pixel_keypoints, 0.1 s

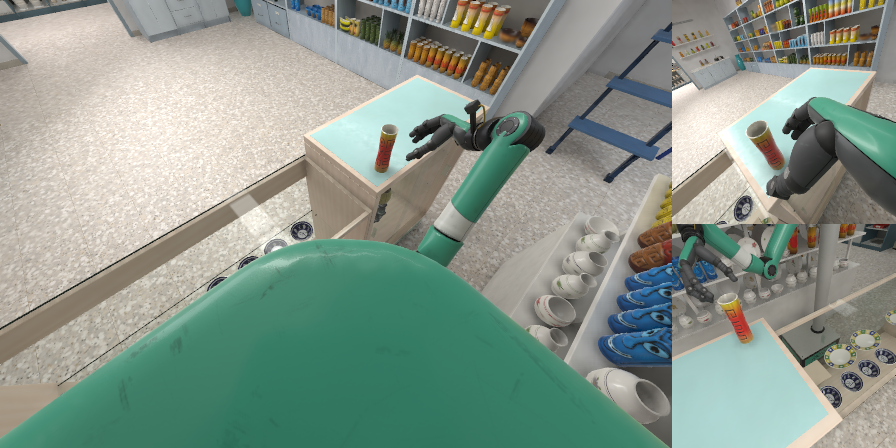R 240 -242 687, -69 23 69, 30 -77 56, 88, tips 22 4 154, 30 113 155, 6 112 155. Camera 1135, 0 -53 -85

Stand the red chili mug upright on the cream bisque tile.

R625329490581377490583346486t499500500i500500500m500500500
